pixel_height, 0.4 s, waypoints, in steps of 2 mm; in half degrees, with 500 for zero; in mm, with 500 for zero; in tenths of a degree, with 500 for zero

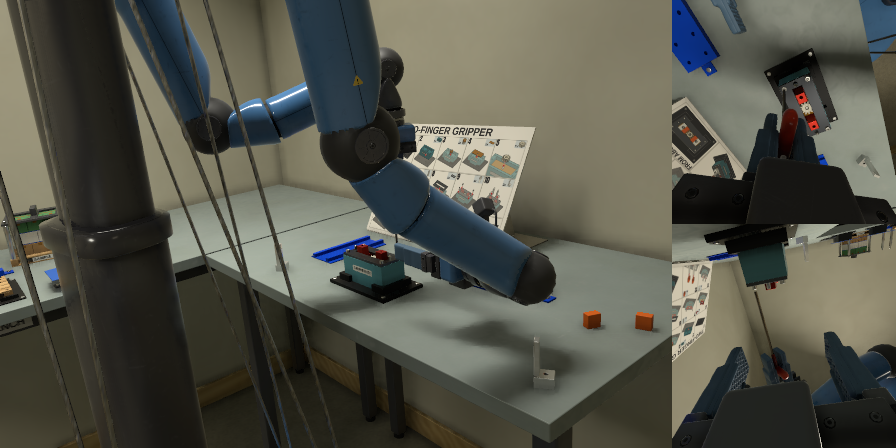R 116 318 943, -56 0 83, -83 0 -56, 80. L 82 242 1053, 0 100 0, -100 0 -1, 16. Base. Camera 1238, -3 27 96, 99 10 0

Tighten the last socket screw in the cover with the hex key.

R421245461500500500500 L392191498499408500493 B500500500
